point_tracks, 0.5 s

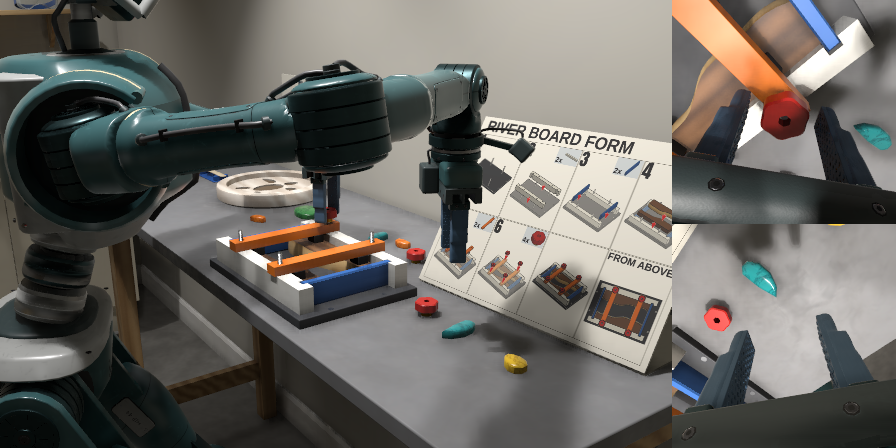R 157 30 967, 2 96 29, 4 29 -96, 50. L -16 -22 1319, 2 96 29, 37 -28 89, 52. Base. Camera 456, -2 -96 -29
0: (454.6, 157.1, 0.933)
1: (447.2, 237.1, 1.001)
2: (457.5, 253.9, 0.934)
10: (324.9, 145.8, 1.284)
11: (333.6, 205.6, 1.351)
12: (318.6, 216.1, 1.287)
base: (0.000, 0.000, 0.000)

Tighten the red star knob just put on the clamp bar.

10: (325.0, 145.7, 1.285)
11: (332.4, 206.4, 1.346)
12: (320.2, 214.9, 1.294)
